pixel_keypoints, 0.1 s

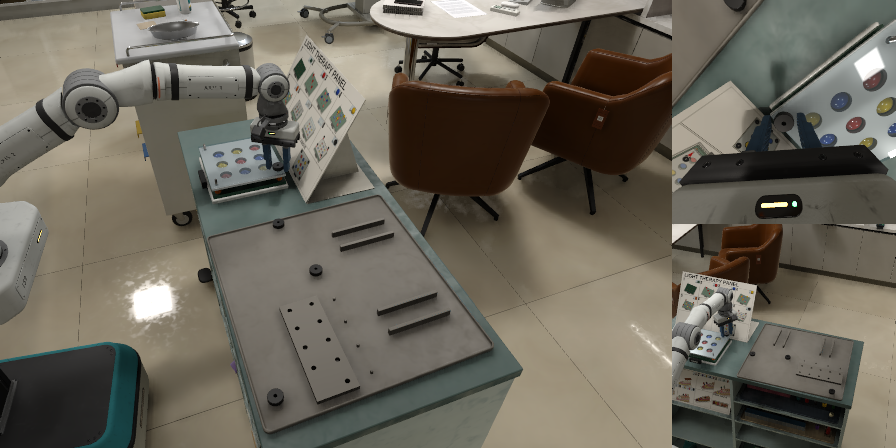R -149 -152 1238, -1 75 66, -98 -16 16, 36. Base. Camera 781, 1 -75 -66

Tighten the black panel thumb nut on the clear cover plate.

R438349500452409508431413492 B500500500
